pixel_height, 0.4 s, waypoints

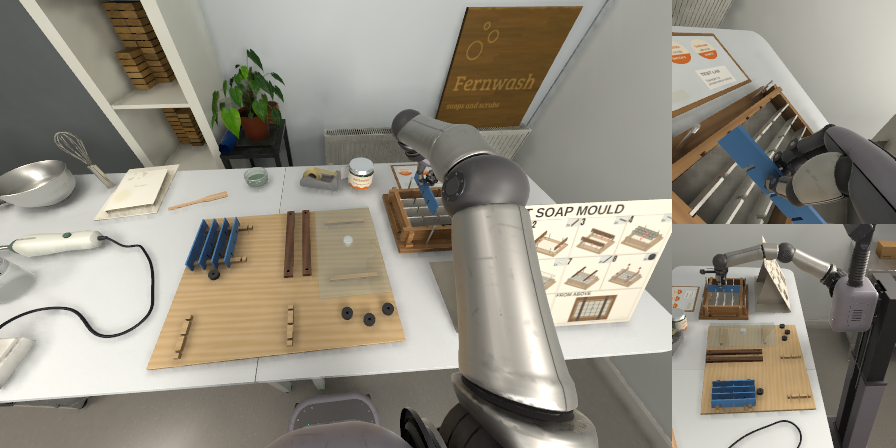R 257 412 521, 0 100 0, 100 0 7, 0, tips 13 34 104, 20 46 105, 5 46 105, -8 36 47. Base. Head -6 49. Camera 563, 0 75 66, 100 0 0

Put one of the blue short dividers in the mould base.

R421188126500500500500t501514494i498492497m500493497r500499501 B500500500
